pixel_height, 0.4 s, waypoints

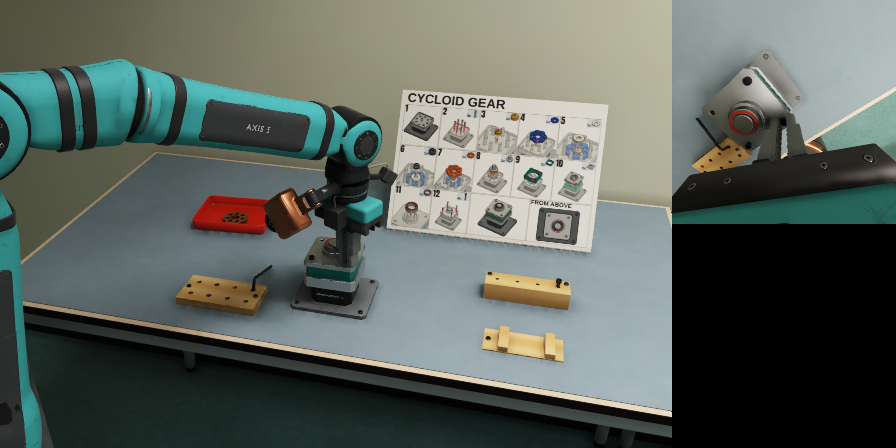R 16 639 1012, 0 100 -1, 76 0 -65, 9. Camera 749, 0 49 87, 100 1 0

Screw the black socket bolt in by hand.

R347257109501499501515
